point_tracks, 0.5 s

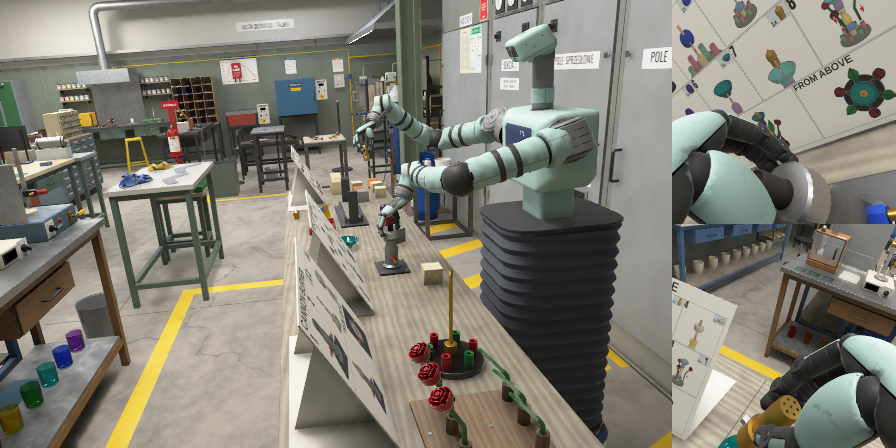R 108 -271 1748, 13 97 -22, -99 11 -10, 10, tips 12 27 104, 20 48 105, 5 50 105. L 174 27 1541, 7 95 29, 80 -23 55, 42, tips 12 -11 104, 21 -66 105, 5 -67 105. Base. Camera 629, -8 -95 -30
0: (359.7, 118.9, 1.774)
1: (368.3, 148.6, 1.749)
2: (360.4, 149.3, 1.746)
3: (0.012, 0.027, 0.104)
4: (0.020, 0.048, 0.105)
5: (0.005, 0.050, 0.105)
10: (387.3, 195.4, 1.505)
11: (395.9, 229.1, 1.558)
12: (381.7, 233.8, 1.523)
13: (0.012, -0.011, 0.104)
14: (0.021, -0.066, 0.105)
15: (0.005, -0.067, 0.105)
base: (0.000, 0.000, 0.000)

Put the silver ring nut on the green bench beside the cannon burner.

0: (359.9, 118.7, 1.773)
1: (367.2, 148.5, 1.748)
2: (361.8, 149.0, 1.746)
3: (0.012, 0.042, 0.098)
4: (0.019, 0.042, 0.103)
5: (0.005, 0.040, 0.100)
10: (388.2, 195.8, 1.505)
11: (401.3, 232.4, 1.525)
12: (378.6, 231.3, 1.554)
13: (0.013, -0.005, 0.104)
14: (0.021, -0.072, 0.105)
15: (0.005, -0.073, 0.105)
